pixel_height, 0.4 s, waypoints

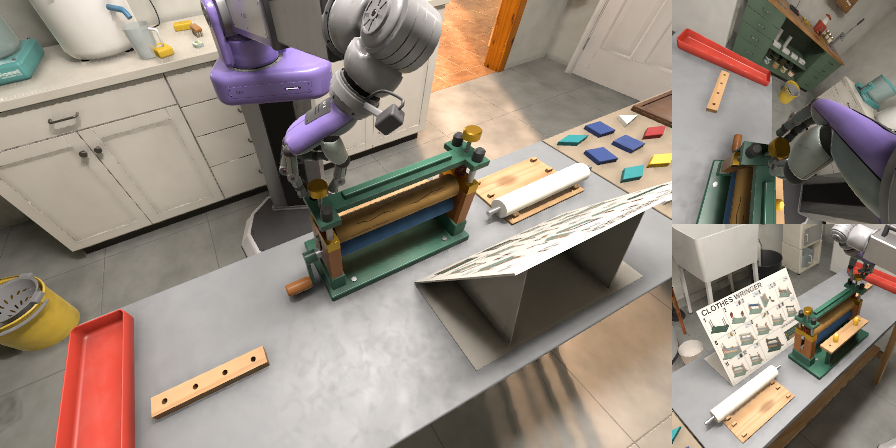R -53 316 349, 0 100 -1, -100 0 2, 33, tips 15 23 122, 24 71 123, 6 71 123, -8 31 78, -18 32 70. Base. Camera 586, -6 76 65, 100 7 0

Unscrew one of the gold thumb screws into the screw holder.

R316185270500500500477t503527490i498485497m499484495r500499497l501500497
